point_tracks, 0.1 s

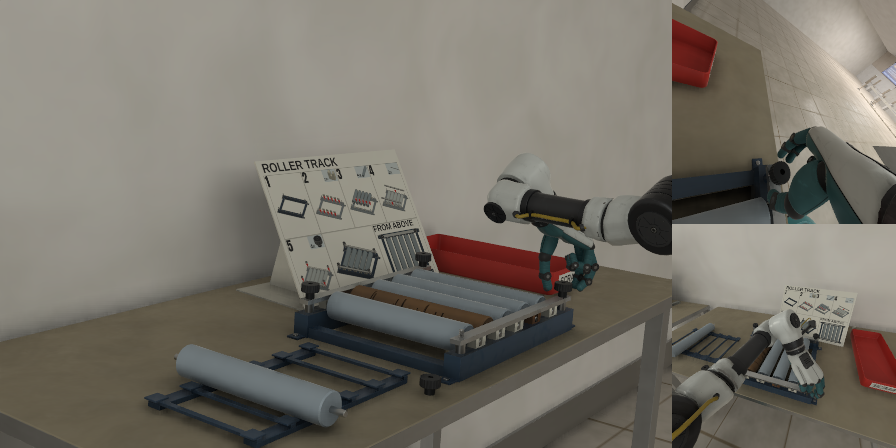R 414 108 1848, -5 98 19, 95 -1 30, 45, tips 15 17 124, 24 76 125, 6 77 125, -10 40 66, -21 39 60. Base. Camera 532, 5 -98 -19
0: (568.3, 217.4, 1.825)
1: (546.3, 282.7, 1.838)
2: (577.9, 281.6, 1.858)
3: (0.015, 0.017, 0.124)
4: (0.024, 0.076, 0.125)
5: (0.006, 0.077, 0.125)
6: (-0.010, 0.040, 0.066)
7: (-0.021, 0.039, 0.060)
base: (0.000, 0.000, 0.000)

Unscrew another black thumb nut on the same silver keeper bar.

0: (568.3, 217.4, 1.825)
1: (548.1, 282.6, 1.839)
2: (576.1, 281.6, 1.857)
3: (0.015, 0.021, 0.124)
4: (0.024, 0.071, 0.125)
5: (0.006, 0.073, 0.125)
7: (-0.022, 0.039, 0.059)
